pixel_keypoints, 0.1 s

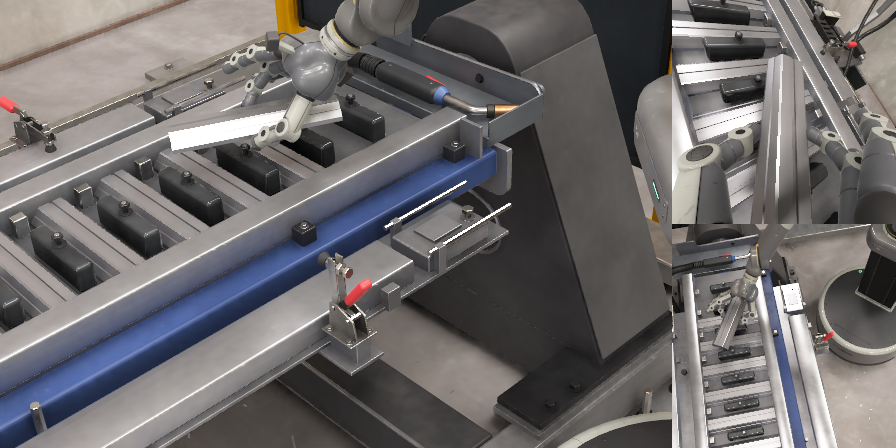R -121 -164 1725, -67 55 49, -23 -79 57, 58, tips 0 -42 176, 30 99 174, 0 39 178, -30 102 173. Camera 943, -6 -83 -56

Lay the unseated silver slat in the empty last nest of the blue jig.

R485270496438360505436315501t500524494i500496502m500464489r500495502
